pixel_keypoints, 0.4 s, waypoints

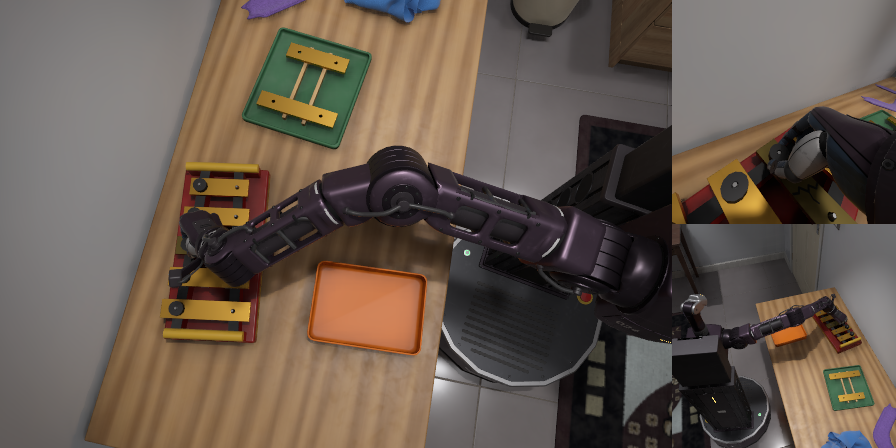R -269 35 828, -40 38 83, -38 -90 23, 11, tips 14 22 104, 13 55 105, 6 37 59, -8 34 53, -18 33 48. Base. Camera 892, -1 -25 -97

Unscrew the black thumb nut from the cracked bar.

R333487483356530501346524495t500514496i502485495m500500495r500500497l500500497 B500500500
